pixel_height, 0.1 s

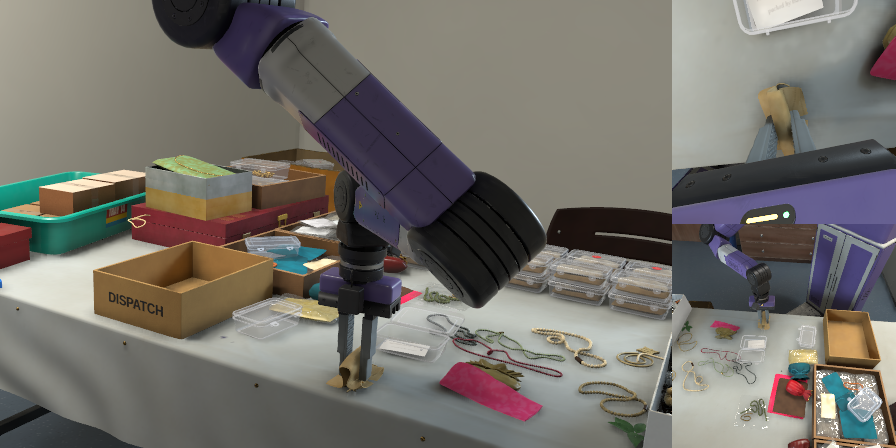R 52 460 1021, 0 100 0, 91 0 -40, 20. Camera 474, 1 23 97, 100 -5 0

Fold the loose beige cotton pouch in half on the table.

R356370011500500500490
